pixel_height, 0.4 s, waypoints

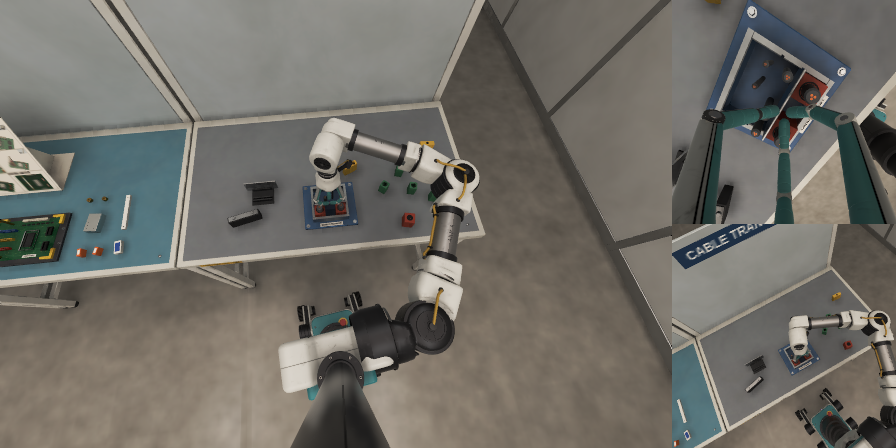R -27 854 425, 0 100 1, 11 1 -99, 10, tips 0 -14 199, 8 6 200, -9 6 199. Base. Camera 944, 0 93 36, 100 0 0

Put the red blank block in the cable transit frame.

R328198102500500500503t500501500i503501500m499501500 B500500500
